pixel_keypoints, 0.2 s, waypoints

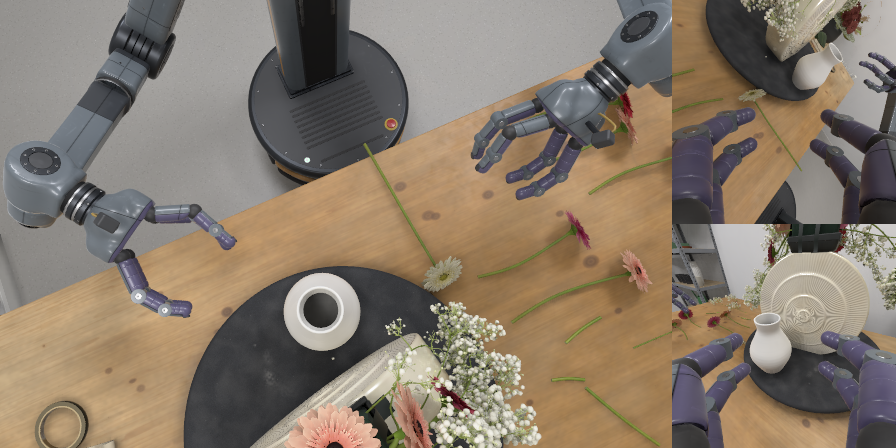R -203 75 730, 82 54 19, -51 84 -17, 99, tips 22 -61 177, 22 57 177, -22 57 177, -22 -57 177. L 276 -87 797, -61 62 49, -78 -38 -50, 82, tips 22 56 176, 22 -46 176, -22 -46 176, -22 46 176. Camera 1000, 0 -20 -98

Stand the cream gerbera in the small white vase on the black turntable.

R307530513401528515359642512t500495500i500508500m500508500r500492500 L708361516636426531668447522t500491500i500512500m500512500r500488500
